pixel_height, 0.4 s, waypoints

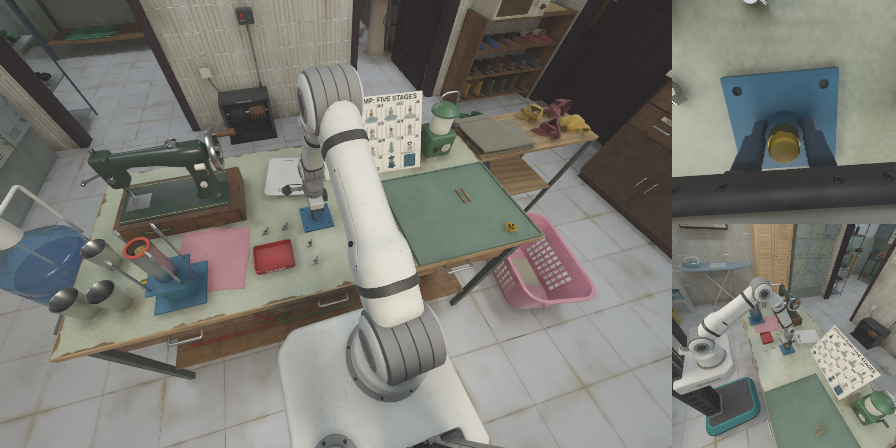R -75 776 604, 0 100 0, -26 0 97, 36. Base. Camera 801, 0 81 58, 100 0 0

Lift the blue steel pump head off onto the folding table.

R315213026500500500516 B500500500
